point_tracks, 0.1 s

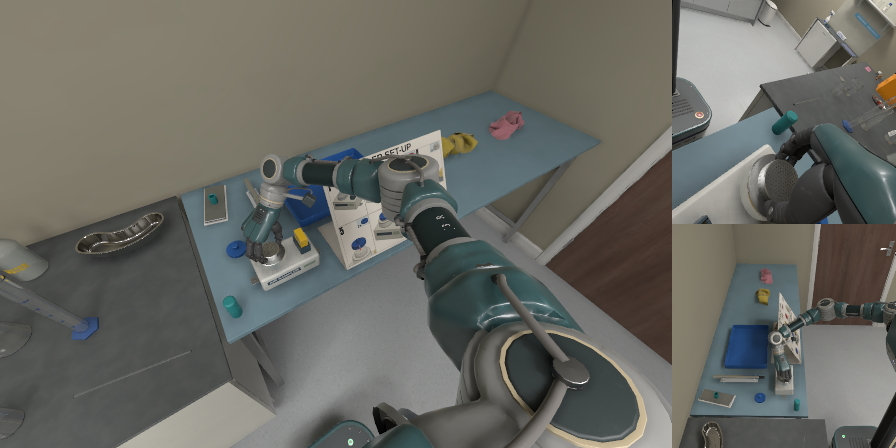R -179 71 733, 0 65 76, -58 62 -53, 45, tips 15 14 124, 24 74 126, 6 75 125, -10 41 58, -22 41 52. Base. Camera 1533, 0 -65 -76
0: (258.8, 219.9, 0.641)
1: (276.9, 241.3, 0.750)
2: (259.7, 257.6, 0.715)
3: (0.015, 0.014, 0.124)
4: (0.024, 0.074, 0.126)
5: (0.006, 0.075, 0.125)
6: (-0.010, 0.041, 0.058)
7: (-0.022, 0.041, 0.052)
base: (0.000, 0.000, 0.000)

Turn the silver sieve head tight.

0: (260.7, 219.0, 0.644)
1: (278.5, 244.5, 0.744)
2: (260.9, 252.3, 0.727)
3: (0.018, 0.045, 0.117)
4: (0.022, 0.055, 0.121)
5: (0.005, 0.057, 0.120)
6: (-0.010, 0.042, 0.056)
7: (-0.021, 0.041, 0.051)
